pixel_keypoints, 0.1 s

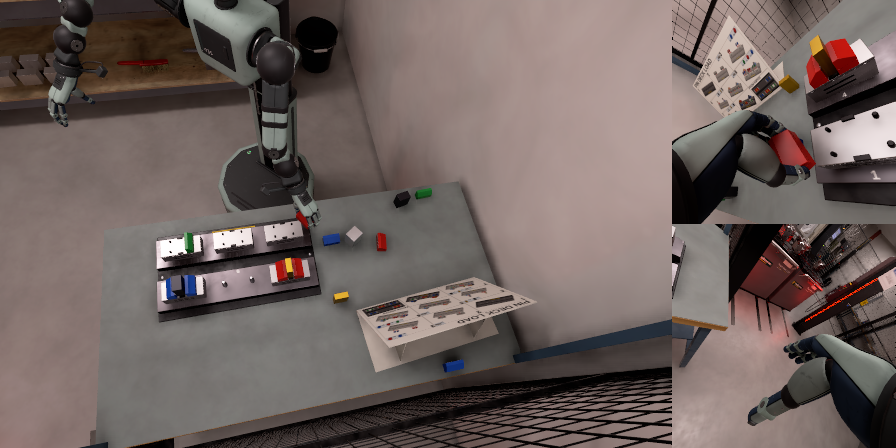R -739 -321 1128, -8 41 91, -56 73 -38, 81, tips 13 -10 103, 18 89 104, 3 90 105, -11 90 102. L -100 -18 1243, -9 42 90, -67 -69 26, 50, tips 13 -10 105, 18 -72 105, 3 -72 105, -11 -66 102. Base. Camera 2129, 8 -41 -91

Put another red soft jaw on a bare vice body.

R219286500257316500229348500 L449468490446485490455504491t502468492i499520497m500513498r500501500 B500500500
